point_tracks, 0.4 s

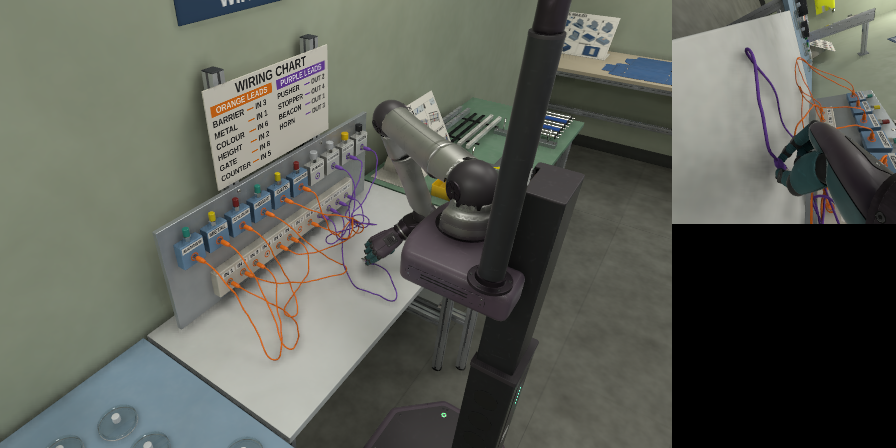R 112 121 1611, -47 47 75, -67 36 -65, 0, tips 11 36 124, 16 58 126, 7 44 67, -10 40 60, -21 40 54. Base. Camera 1055, 0 -82 -58
0: (389.6, 243.8, 1.521)
1: (371.3, 258.8, 1.617)
2: (367.4, 261.3, 1.604)
3: (0.011, 0.036, 0.124)
4: (0.016, 0.058, 0.126)
5: (0.007, 0.044, 0.067)
6: (-0.010, 0.040, 0.060)
7: (-0.021, 0.040, 0.054)
base: (0.000, 0.000, 0.000)

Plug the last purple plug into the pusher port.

0: (391.1, 219.9, 1.469)
1: (372.3, 236.5, 1.567)
2: (368.5, 239.2, 1.554)
3: (0.016, 0.052, 0.118)
4: (0.019, 0.041, 0.119)
5: (0.007, 0.044, 0.064)
6: (-0.010, 0.041, 0.057)
7: (-0.021, 0.041, 0.051)
